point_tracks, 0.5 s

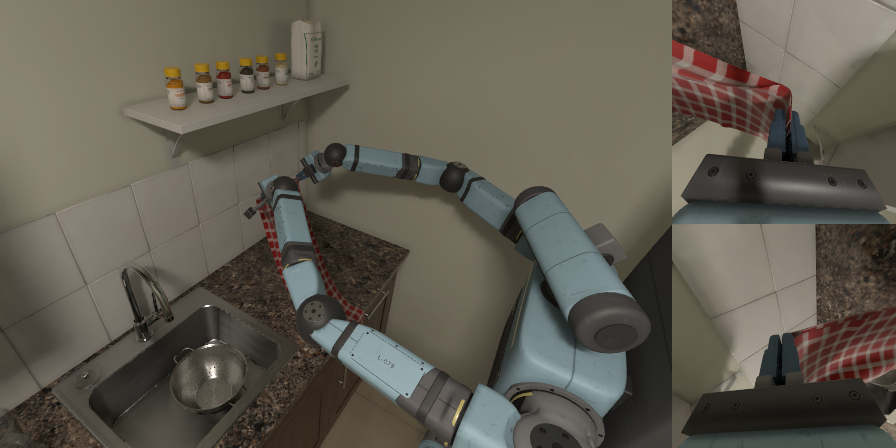R -119 -172 1261, -68 29 67, 50 85 15, 3. L -217 -94 1134, -43 -1 90, -43 -88 -21, 3. Camera 1921, 6 -84 -54
0: (323.8, 160.8, 1.180)
1: (299.8, 171.7, 1.259)
2: (303.1, 177.3, 1.262)
10: (277.8, 190.5, 1.026)
11: (265.2, 190.1, 1.132)
12: (268.7, 196.7, 1.137)

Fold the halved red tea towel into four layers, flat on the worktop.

0: (324.0, 152.8, 1.166)
1: (299.9, 164.6, 1.246)
2: (302.9, 169.7, 1.249)
10: (277.7, 181.7, 1.012)
11: (265.2, 182.5, 1.118)
12: (268.1, 188.2, 1.123)
